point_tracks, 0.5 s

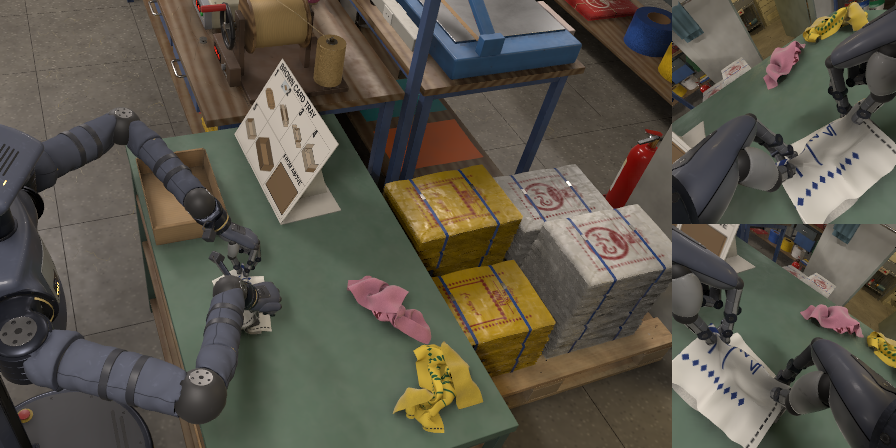R -192 204 1685, -23 53 82, 83 -32 45, 0, tips 17 35 125, 21 51 126, 8 50 125, -10 42 56, -22 41 51. L -235 117 1761, -7 83 55, -98 4 -18, 1, tips 15 -36 124, 26 -50 126, 6 -54 126, -10 -43 56, -22 -42 51. Base. Camera 2270, 11 -69 -72
0: (263.7, 283.8, 1.587)
1: (252.9, 307.8, 1.681)
2: (260.1, 304.7, 1.690)
3: (0.017, 0.035, 0.125)
4: (0.021, 0.051, 0.126)
5: (0.008, 0.050, 0.125)
6: (-0.010, 0.042, 0.056)
7: (-0.022, 0.041, 0.051)
10: (243.1, 229.8, 1.695)
11: (239.2, 268.9, 1.759)
12: (247.3, 268.4, 1.763)
13: (0.015, -0.036, 0.124)
14: (0.026, -0.050, 0.126)
15: (0.006, -0.054, 0.126)
16: (-0.010, -0.043, 0.056)
17: (-0.022, -0.042, 0.051)
base: (0.000, 0.000, 0.000)

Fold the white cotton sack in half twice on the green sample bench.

0: (251.3, 291.9, 1.591)
1: (241.2, 315.4, 1.685)
2: (248.5, 312.3, 1.694)
3: (0.018, 0.061, 0.115)
4: (0.020, 0.037, 0.120)
5: (0.006, 0.040, 0.119)
7: (-0.021, 0.041, 0.051)
10: (231.7, 237.2, 1.700)
11: (228.3, 275.8, 1.764)
12: (236.1, 275.4, 1.767)
13: (0.018, -0.060, 0.115)
14: (0.020, -0.037, 0.120)
15: (0.005, -0.041, 0.119)
17: (-0.021, -0.042, 0.051)
